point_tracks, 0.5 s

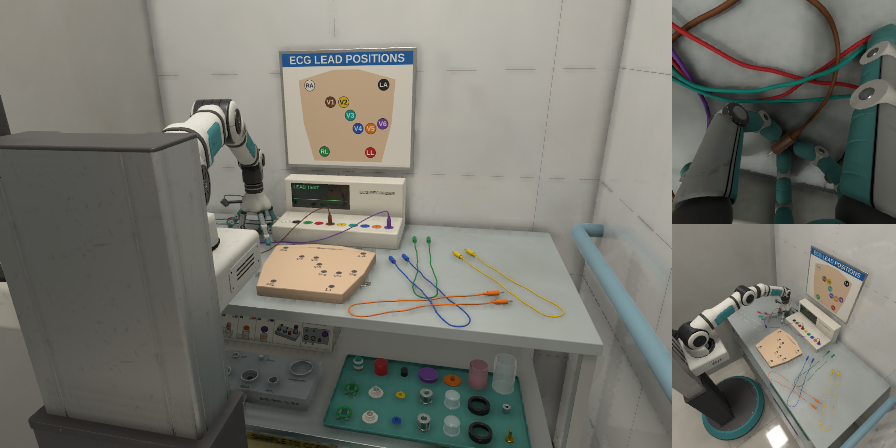R -259 34 1558, 3 93 35, 74 -26 62, 22, tips 0 -18 132, 113 -37 129, 11 16 132, -11 15 132, -113 -37 129. Base. Camera 570, -3 -94 -35
0: (254.2, 198.9, 1.515)
1: (252.0, 234.9, 1.545)
2: (262.6, 231.5, 1.571)
3: (0.000, -0.018, 0.132)
4: (0.113, -0.037, 0.129)
5: (0.011, 0.016, 0.132)
6: (-0.011, 0.015, 0.132)
7: (-0.113, -0.037, 0.129)
base: (0.000, 0.000, 0.000)

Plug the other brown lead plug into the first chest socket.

0: (254.0, 199.8, 1.516)
1: (253.4, 235.2, 1.549)
2: (261.0, 232.8, 1.567)
3: (0.000, -0.016, 0.132)
5: (0.006, 0.008, 0.133)
6: (-0.010, 0.013, 0.133)
7: (-0.114, -0.037, 0.129)
